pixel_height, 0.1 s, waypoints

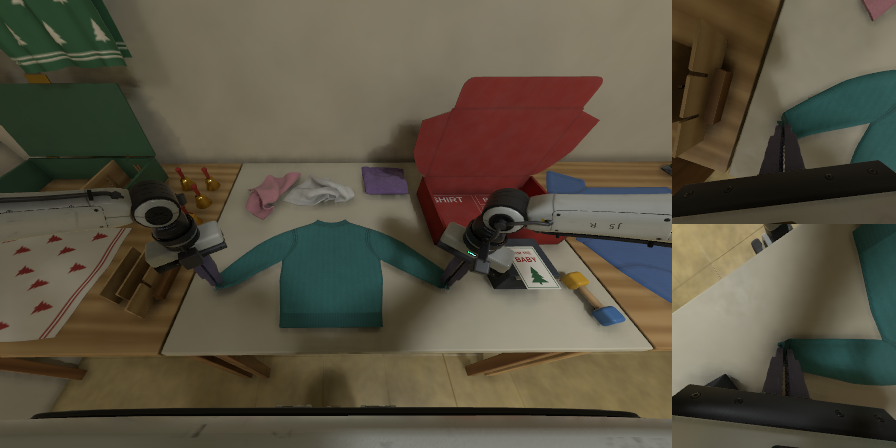R 291 537 266, 0 100 1, -78 0 62, 5. L -303 517 257, -3 100 -1, 86 3 50, 4. Base. Head 0 50. Camera 551, 0 76 64, 100 0 0

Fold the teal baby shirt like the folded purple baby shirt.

R446279010500499501502 L221272084496541509496 B500500500 E500500
